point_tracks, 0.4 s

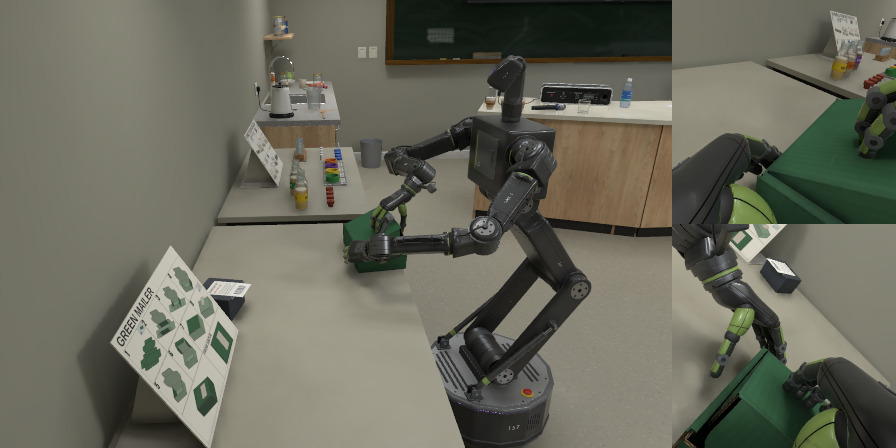R 185 17 1773, -8 94 34, -94 3 -33, 77, tips 15 5 125, 20 96 124, 3 97 123, -12 92 122, -28 88 109. L 104 108 1728, 31 41 86, 88 23 -42, 96, tips 15 12 123, 21 -106 124, 4 -106 125, -12 -107 122, -28 -103 103. Base. Camera 1610, -1 -93 -38
0: (393.5, 194.4, 1.733)
1: (402.0, 227.6, 1.789)
2: (376.2, 228.6, 1.757)
3: (0.015, 0.005, 0.125)
4: (0.020, 0.096, 0.124)
5: (0.003, 0.097, 0.123)
6: (-0.012, 0.092, 0.122)
7: (-0.028, 0.088, 0.109)
10: (356.5, 241.9, 1.625)
11: (382.3, 259.9, 1.704)
12: (350.7, 251.0, 1.753)
13: (0.015, 0.012, 0.123)
14: (0.021, -0.106, 0.124)
15: (0.004, -0.106, 0.125)
16: (-0.012, -0.107, 0.122)
17: (-0.028, -0.103, 0.103)
base: (0.000, 0.000, 0.000)

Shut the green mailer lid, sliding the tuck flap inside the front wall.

0: (393.4, 195.2, 1.732)
1: (400.3, 228.3, 1.786)
2: (378.8, 229.4, 1.761)
3: (0.015, 0.008, 0.125)
4: (0.021, 0.089, 0.126)
5: (0.004, 0.089, 0.125)
6: (-0.013, 0.093, 0.122)
10: (356.1, 242.2, 1.626)
11: (381.9, 260.2, 1.705)
12: (350.4, 251.3, 1.753)
16: (-0.012, -0.107, 0.121)
17: (-0.027, -0.104, 0.102)
